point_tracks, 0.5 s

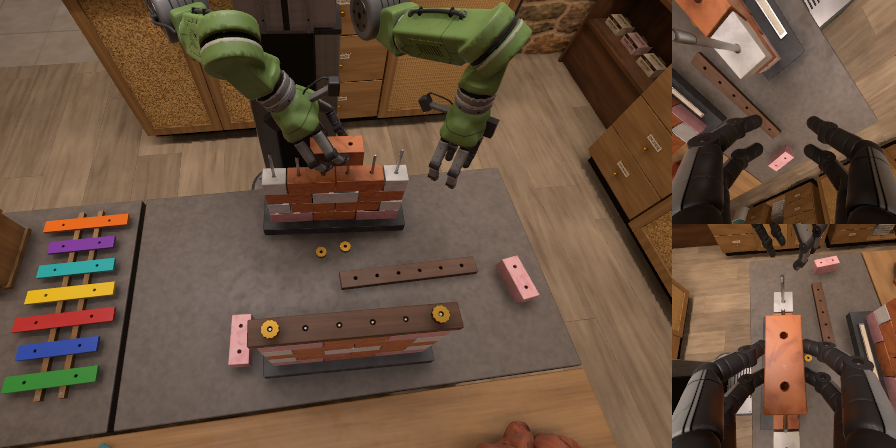R -2 -138 660, 54 38 75, 5 87 -48, 33, tips 19 -24 146, 18 25 145, -18 25 146, -18 -24 145. L 228 -110 705, 3 59 81, 58 -67 47, 49, tips 18 33 146, 18 -32 146, -18 -32 146, -18 32 146. Base. Camera 782, 2 -48 -88
0: (293.0, 108.4, 0.570)
1: (333.1, 137.7, 0.673)
2: (334.6, 159.9, 0.647)
3: (0.019, -0.024, 0.146)
4: (0.018, 0.025, 0.145)
5: (-0.018, 0.025, 0.146)
6: (-0.018, -0.024, 0.145)
10: (466.7, 117.6, 0.608)
11: (457.3, 157.4, 0.721)
12: (442.5, 178.2, 0.689)
13: (0.018, 0.033, 0.146)
14: (0.018, -0.032, 0.146)
15: (-0.018, -0.032, 0.146)
16: (-0.018, 0.032, 0.146)
base: (0.000, 0.000, 0.000)

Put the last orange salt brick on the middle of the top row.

0: (294.6, 122.2, 0.599)
1: (333.2, 151.4, 0.698)
2: (334.2, 167.0, 0.679)
3: (0.019, 0.002, 0.134)
4: (0.018, -0.012, 0.127)
5: (-0.018, -0.012, 0.127)
6: (-0.018, 0.012, 0.127)
10: (466.5, 117.4, 0.608)
11: (457.3, 157.3, 0.721)
12: (442.4, 178.1, 0.689)
14: (0.018, -0.033, 0.146)
15: (-0.018, -0.033, 0.146)
